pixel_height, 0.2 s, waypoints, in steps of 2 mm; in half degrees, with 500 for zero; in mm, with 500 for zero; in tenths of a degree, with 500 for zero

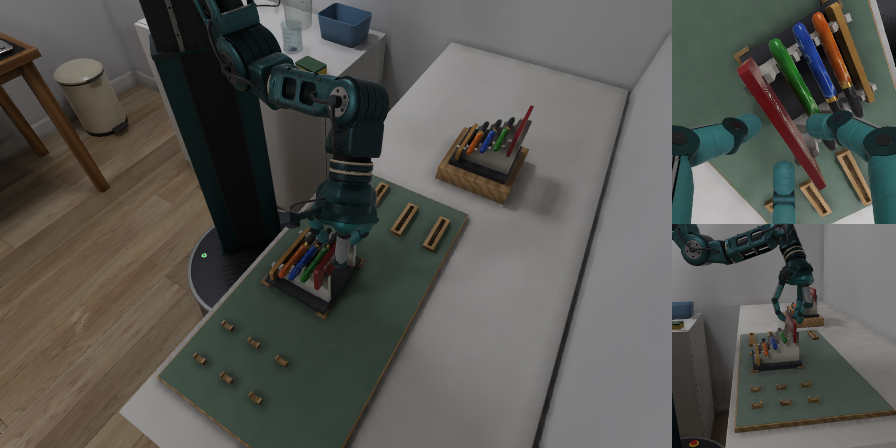R 7 541 398, -9 99 6, 3 -6 100, 40, tips 0 -29 153, 24 14 153, -24 14 152. Base. Camera 1526, 0 77 63, 100 0 0

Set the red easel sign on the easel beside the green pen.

R339237502500500500505t500497500i502501500m498501500
